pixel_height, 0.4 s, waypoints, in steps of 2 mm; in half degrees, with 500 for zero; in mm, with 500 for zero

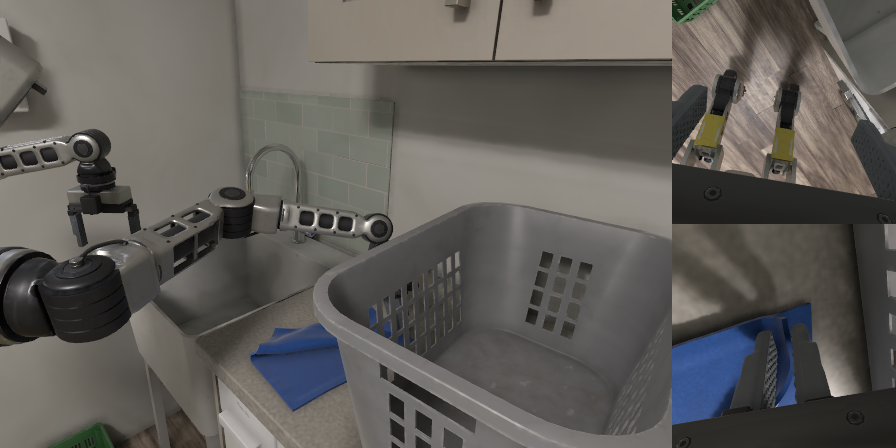R 141 493 713, 27 92 -29, 63 -40 -67, 13. L -493 356 817, 0 100 0, 100 0 -2, 110. Camera 1436, 0 36 93, 100 -1 0

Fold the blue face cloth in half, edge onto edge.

R402323473499500499513 L108240540
